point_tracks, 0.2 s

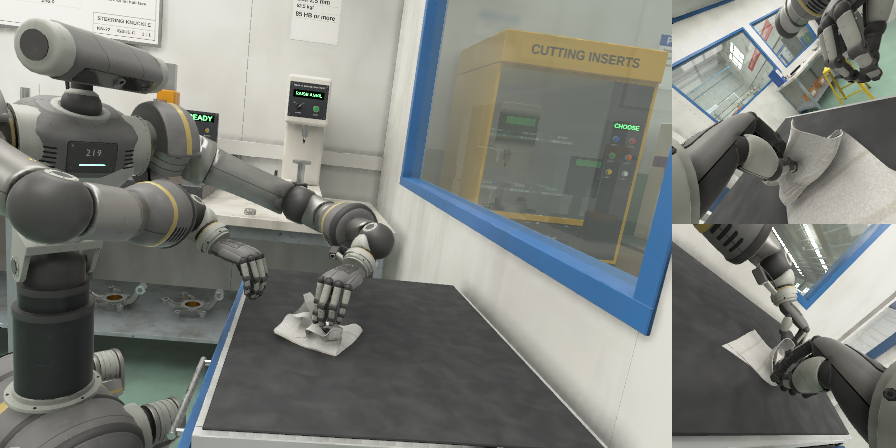R -150 128 893, 24 97 6, 90 -20 -38, 0, tips 12 45 103, 21 41 103, 3 40 104, -10 42 102, -23 44 92. L -28 168 838, -32 93 -15, 42 29 86, 0, tips 12 -30 105, 18 -41 105, 4 -42 106, -10 -36 100, -23 -40 91. Camera 383, 12 -97 -20
0: (239.0, 229.4, 0.886)
1: (250.7, 291.8, 0.897)
2: (259.6, 290.3, 0.889)
3: (0.012, 0.045, 0.103)
4: (0.021, 0.041, 0.103)
5: (0.003, 0.040, 0.104)
6: (-0.010, 0.042, 0.102)
7: (-0.023, 0.044, 0.092)
10: (340.9, 253.8, 0.856)
11: (321.6, 318.5, 0.846)
12: (316.5, 317.2, 0.829)
13: (0.012, -0.030, 0.105)
14: (0.018, -0.041, 0.105)
15: (0.004, -0.042, 0.106)
16: (-0.010, -0.036, 0.100)
17: (-0.023, -0.040, 0.091)

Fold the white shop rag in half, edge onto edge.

0: (239.0, 229.7, 0.886)
1: (250.7, 292.1, 0.897)
2: (259.8, 290.5, 0.889)
3: (0.008, 0.040, 0.104)
4: (0.022, 0.041, 0.103)
5: (0.003, 0.042, 0.105)
10: (336.0, 253.0, 0.842)
11: (317.2, 319.0, 0.833)
12: (312.1, 317.9, 0.816)
13: (0.018, -0.069, 0.083)
14: (0.014, -0.020, 0.093)
15: (0.005, -0.029, 0.099)
16: (-0.010, -0.035, 0.100)
